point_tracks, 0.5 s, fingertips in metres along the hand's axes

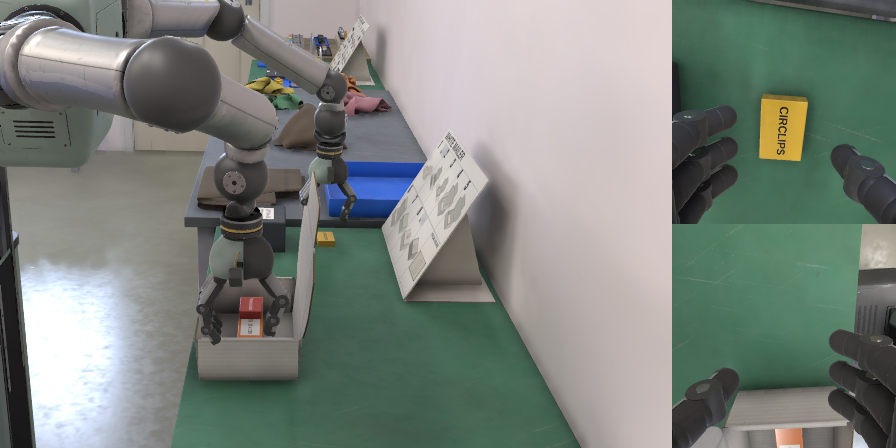R -139 152 1277, -3 94 34, -100 0 -8, 61, tips 0 -40 144, 23 38 146, 0 39 147, -23 38 146. L -23 -20 2047, -5 94 35, 99 0 12, 63, tips 0 41 144, 23 -40 146, 0 -39 146, -23 -40 146. Base. Camera 758, 4 -94 -35
0: (240.9, 250.1, 1.236)
1: (268.9, 325.0, 1.280)
2: (214.0, 325.5, 1.274)
3 thumb: (0.000, -0.040, 0.144)
4 index: (0.023, 0.038, 0.146)
5 middle: (0.000, 0.039, 0.147)
6 ring: (-0.023, 0.038, 0.146)
10: (327.7, 166.0, 2.005)
11: (342.8, 214.5, 2.052)
12: (308.1, 214.3, 2.042)
13 thumb: (0.000, 0.041, 0.144)
14 index: (0.023, -0.040, 0.146)
15 middle: (0.000, -0.039, 0.146)
16 ring: (-0.023, -0.040, 0.146)
base: (0.000, 0.000, 0.000)

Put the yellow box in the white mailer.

0: (240.7, 250.0, 1.236)
1: (268.7, 325.0, 1.280)
2: (213.8, 325.5, 1.273)
3 thumb: (0.000, -0.041, 0.144)
5 middle: (0.000, 0.038, 0.147)
6 ring: (-0.023, 0.039, 0.146)
10: (326.7, 185.5, 2.018)
11: (342.2, 233.2, 2.065)
12: (307.3, 233.3, 2.055)
14 index: (0.023, -0.039, 0.146)
